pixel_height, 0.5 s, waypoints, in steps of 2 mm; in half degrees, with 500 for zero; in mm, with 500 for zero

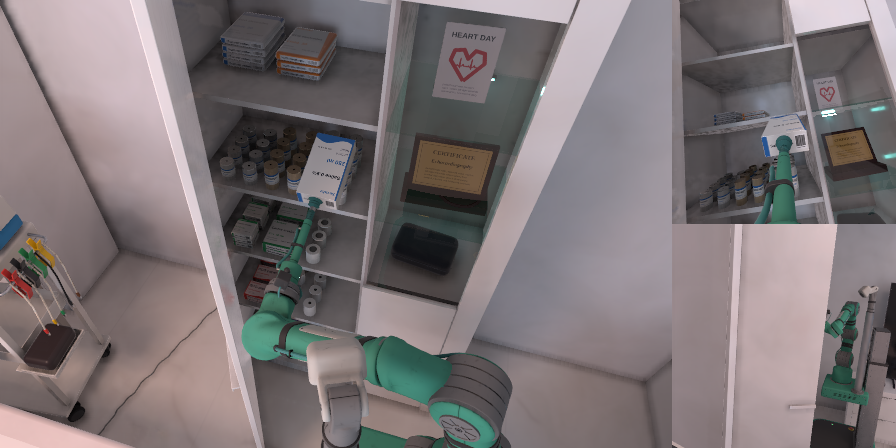R -25 728 745, 27 -24 93, 96 0 -27, 0. Camera 1995, 2 73 68, 100 -3 0

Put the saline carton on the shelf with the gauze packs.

R315258535476500506500
